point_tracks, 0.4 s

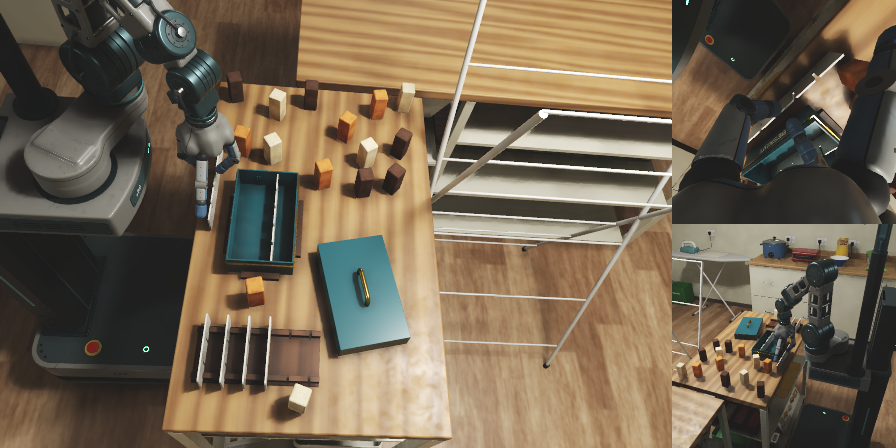R -266 -123 1102, -10 49 87, 99 8 7, 16, tips 0 -18 157, 124 0 138, 0 17 157, -124 0 138. Base. Camera 1011, 10 -49 -87
0: (203.4, 129.3, 0.998)
1: (201.9, 164.9, 1.100)
2: (218.9, 166.3, 1.103)
3: (0.000, -0.018, 0.157)
4: (0.124, 0.000, 0.138)
5: (0.000, 0.017, 0.157)
6: (-0.124, 0.000, 0.138)
base: (0.000, 0.000, 0.000)

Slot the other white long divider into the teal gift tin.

0: (204.6, 131.8, 1.003)
1: (202.8, 166.9, 1.105)
2: (219.9, 168.3, 1.108)
3: (0.000, -0.017, 0.158)
4: (0.125, 0.000, 0.138)
5: (0.000, 0.018, 0.157)
6: (-0.125, 0.000, 0.138)
